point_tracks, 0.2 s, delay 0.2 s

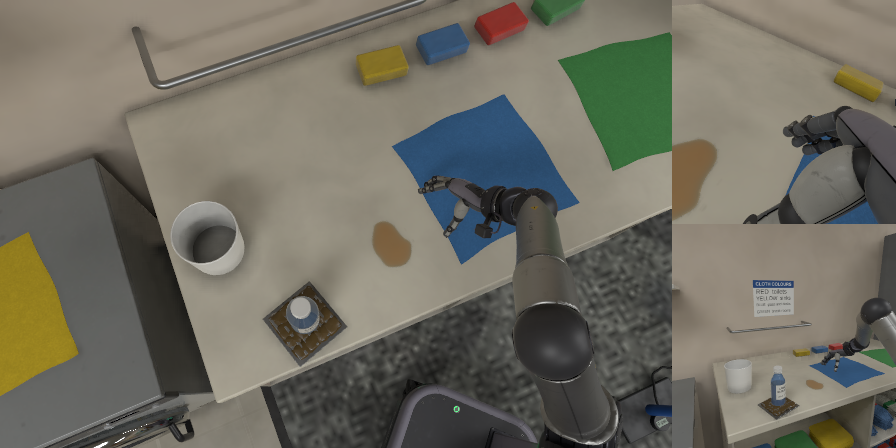R 198 -26 965, -50 46 73, -42 -87 26, 81, tips 13 -11 103, 18 89 104, 3 90 105, -10 90 102. Camera 1877, 1 -32 -95
0: (477.7, 178.0, 0.877)
1: (446.5, 232.0, 0.952)
2: (422.7, 188.3, 0.978)
3: (0.013, -0.011, 0.103)
4: (0.018, 0.089, 0.104)
5: (0.003, 0.090, 0.105)
6: (-0.010, 0.090, 0.102)

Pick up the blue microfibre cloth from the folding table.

0: (498.0, 149.9, 0.891)
1: (479.5, 200.5, 0.987)
2: (455.2, 159.2, 1.012)
3: (0.013, -0.011, 0.104)
5: (0.003, 0.089, 0.105)
6: (-0.011, 0.090, 0.102)
